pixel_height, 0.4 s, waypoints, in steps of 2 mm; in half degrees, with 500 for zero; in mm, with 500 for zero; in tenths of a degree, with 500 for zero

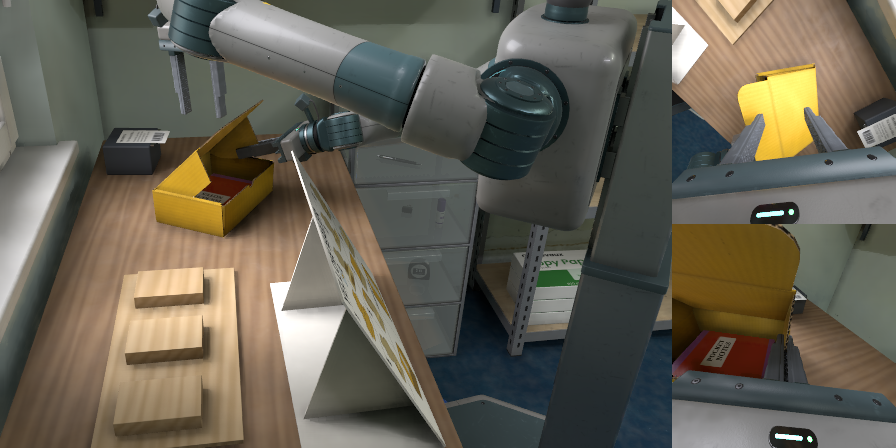R -193 622 1397, -87 36 34, 36 0 93, 2. L -252 474 1269, 6 100 -2, -93 7 37, 70. Base. Camera 1492, 1 50 87, 100 -3 0

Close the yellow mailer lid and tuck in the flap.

R243153433500500497498 L211120498 B500500500
